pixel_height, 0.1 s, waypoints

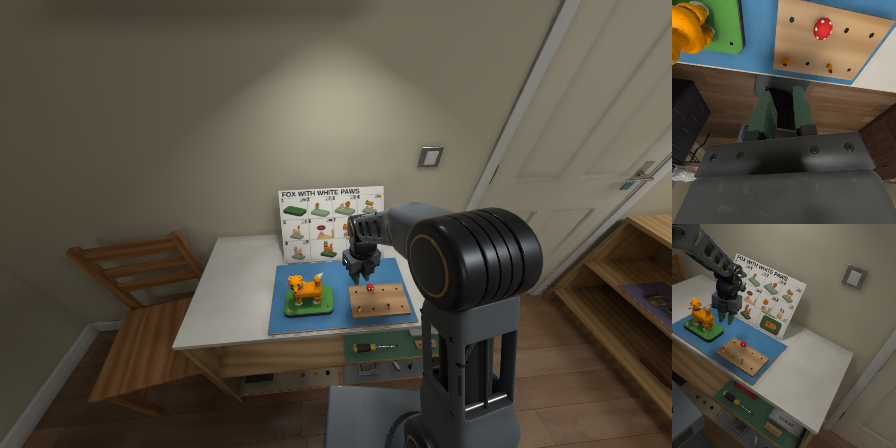R 72 576 416, 1 100 -6, 91 2 41, 23. Base. Camera 761, 0 66 75, 100 0 0

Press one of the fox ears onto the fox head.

R384284145505485501499 B500500500
